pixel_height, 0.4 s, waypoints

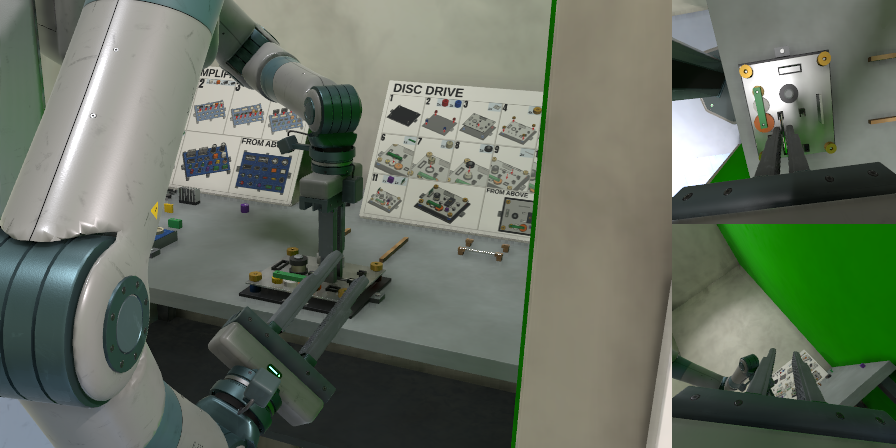R 12 343 851, 54 -46 71, 72 69 -10, 30. L -2 471 1178, 0 100 0, 43 0 90, 11. Base. Camera 512, 0 31 95, 100 -1 0

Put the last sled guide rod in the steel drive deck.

R343274169500500500500 L331257065500500500500 B500500500
